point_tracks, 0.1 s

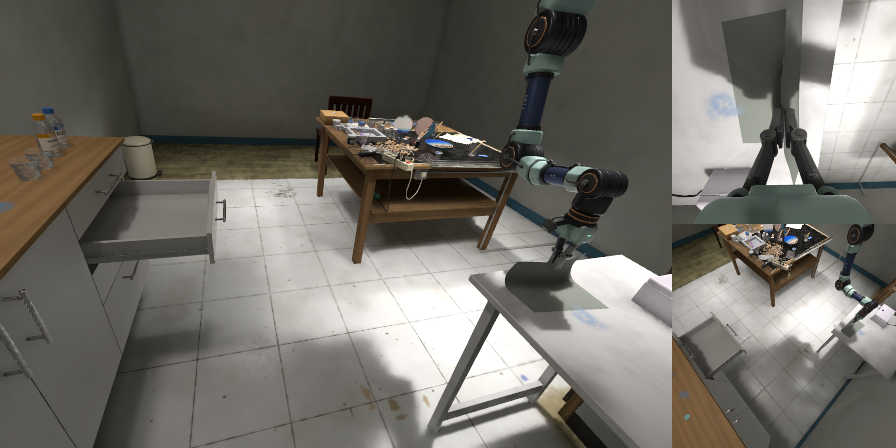R 606 105 851, -11 86 50, -26 -51 82, 1. Base. Camera 1368, 11 -86 -51
0: (576.7, 223.8, 0.791)
1: (558.3, 263.5, 0.842)
2: (551.7, 258.8, 0.860)
base: (0.000, 0.000, 0.000)

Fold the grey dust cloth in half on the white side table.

0: (590.2, 239.5, 0.761)
1: (564.5, 275.5, 0.827)
2: (558.7, 270.0, 0.842)
